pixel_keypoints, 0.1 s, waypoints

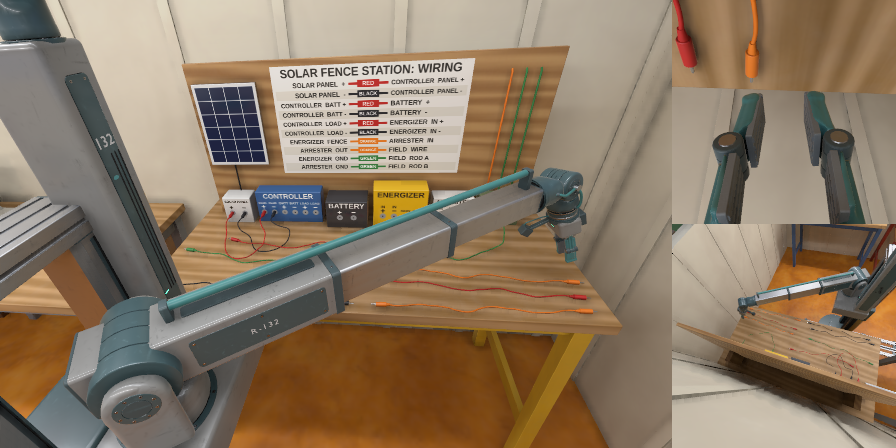R 630 77 891, 42 76 49, 0 -55 84, 28. Base. Camera 673, -5 -84 -54

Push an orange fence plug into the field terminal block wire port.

R728507498737568490729552490
